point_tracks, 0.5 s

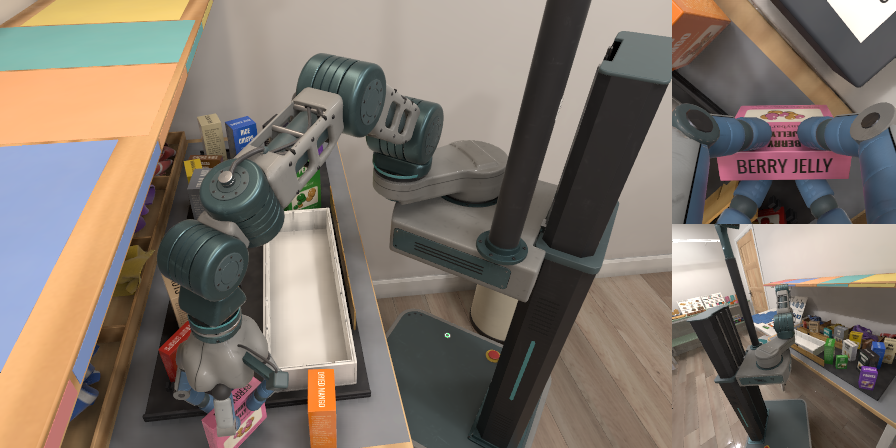R -142 246 656, -1 80 60, -99 6 -11, 32, tips 0 -26 157, 27 0 156, 0 26 157, -26 0 157. Base. Camera 704, -1 -79 -62
0: (220.6, 345.2, 0.584)
1: (251.4, 399.5, 0.659)
2: (212.8, 403.4, 0.653)
3: (0.000, -0.026, 0.157)
4: (0.027, 0.000, 0.156)
5: (0.000, 0.026, 0.157)
6: (-0.026, 0.000, 0.157)
base: (0.000, 0.000, 0.000)

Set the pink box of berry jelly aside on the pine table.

0: (222.5, 357.6, 0.596)
1: (249.2, 409.5, 0.670)
2: (222.5, 409.6, 0.671)
3: (0.000, -0.013, 0.151)
4: (0.008, 0.000, 0.148)
5: (0.000, 0.007, 0.148)
6: (-0.006, 0.000, 0.147)
